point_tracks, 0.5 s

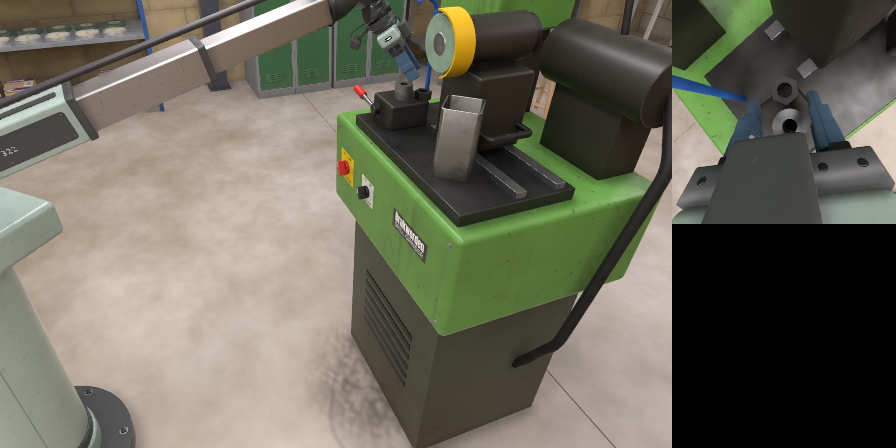R 190 -377 1215, 58 71 41, -15 59 -80, 52. Camera 1494, 1 -81 -59
0: (385.8, 27.6, 1.166)
1: (412.4, 65.0, 1.244)
2: (411.5, 74.9, 1.187)

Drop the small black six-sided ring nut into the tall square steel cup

0: (394.0, 43.0, 1.184)
1: (419.8, 79.0, 1.261)
2: (419.3, 89.3, 1.204)
